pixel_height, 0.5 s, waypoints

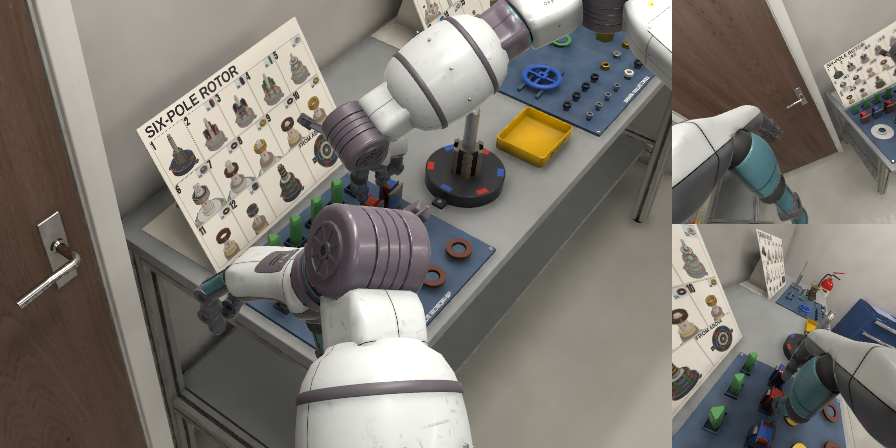R 70 1136 1202, -9 99 8, 64 0 77, 16, tips 22 33 153, 23 84 154, 8 54 92. L -59 805 612, 0 100 0, 86 0 -51, 119, tips 21 14 152, 30 -130 154, 6 -130 154. Camera 1242, 0 72 70, 100 0 0

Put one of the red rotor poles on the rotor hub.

R371190093499500500504t500496500i500502501m500500502 L276336437
